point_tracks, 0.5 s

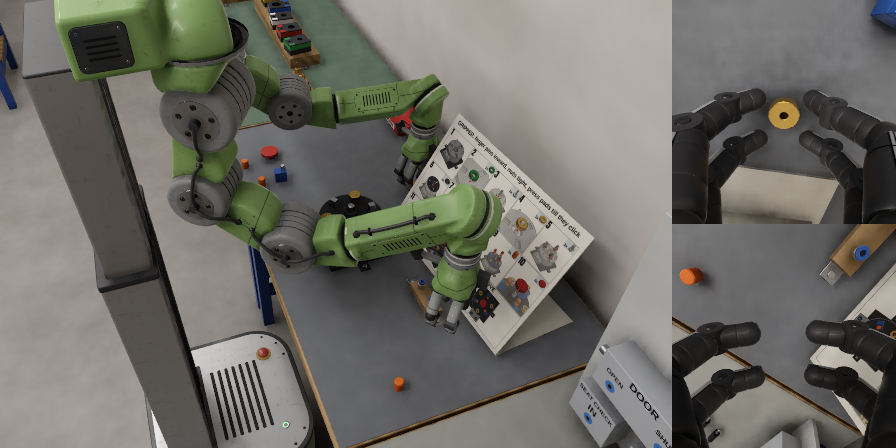R 208 163 1104, 0 72 70, 50 -61 62, 29, tips 18 -23 130, 18 23 131, -18 23 131, -18 -23 130. L 204 -107 1520, 0 72 70, 83 -39 40, 26, tips 18 21 147, 18 -21 147, -18 -21 146, -18 21 147. Base. Camera 1012, -1 -72 -70
0: (457.9, 268.8, 1.020)
1: (443.6, 321.9, 1.089)
2: (453.9, 303.1, 1.119)
3: (0.018, -0.023, 0.130)
4: (0.018, 0.023, 0.131)
5: (-0.018, 0.023, 0.131)
6: (-0.018, -0.023, 0.130)
10: (420.8, 141.9, 1.436)
11: (423.3, 177.3, 1.529)
12: (409.0, 184.0, 1.511)
13: (0.018, 0.021, 0.147)
14: (0.018, -0.021, 0.147)
15: (-0.018, -0.021, 0.146)
16: (-0.018, 0.021, 0.147)
base: (0.000, 0.000, 0.000)

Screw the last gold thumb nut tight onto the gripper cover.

0: (457.9, 268.9, 1.020)
1: (443.6, 321.9, 1.089)
2: (453.8, 303.2, 1.119)
3: (0.018, -0.023, 0.131)
5: (-0.018, 0.023, 0.130)
6: (-0.018, -0.022, 0.131)
10: (420.3, 144.8, 1.443)
11: (423.0, 179.9, 1.535)
12: (408.7, 186.6, 1.517)
13: (0.019, 0.021, 0.147)
14: (0.018, -0.022, 0.147)
15: (-0.018, -0.021, 0.147)
